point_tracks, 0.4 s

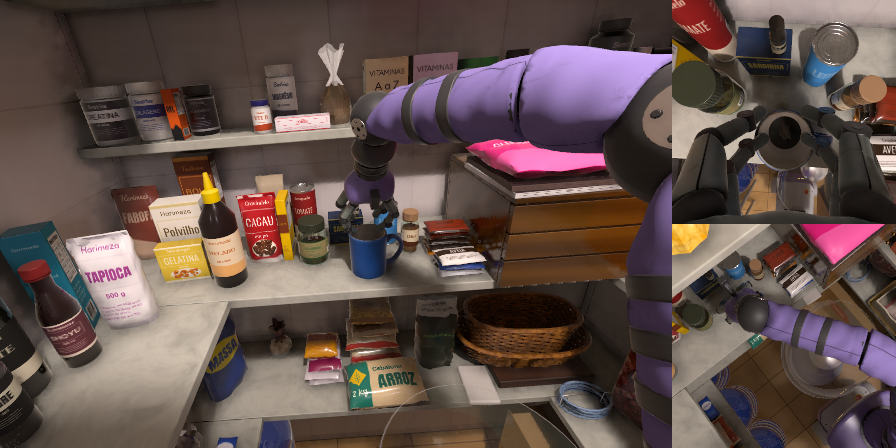R 63 -6 667, 1 59 81, 99 -12 7, 36, tips 18 -26 147, 18 26 146, -18 27 146, -18 -27 146. Camera 1454, -7 -90 -44
0: (368.8, 180.3, 0.570)
1: (351.6, 221.5, 0.665)
2: (377.7, 218.5, 0.668)
3: (0.018, -0.026, 0.147)
4: (0.018, 0.026, 0.146)
5: (-0.018, 0.027, 0.146)
6: (-0.018, -0.027, 0.146)

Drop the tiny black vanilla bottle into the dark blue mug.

0: (369.0, 175.1, 0.564)
1: (350.4, 217.0, 0.660)
2: (378.5, 213.7, 0.664)
3: (0.018, -0.028, 0.147)
4: (0.018, 0.028, 0.146)
5: (-0.018, 0.028, 0.146)
6: (-0.018, -0.028, 0.146)
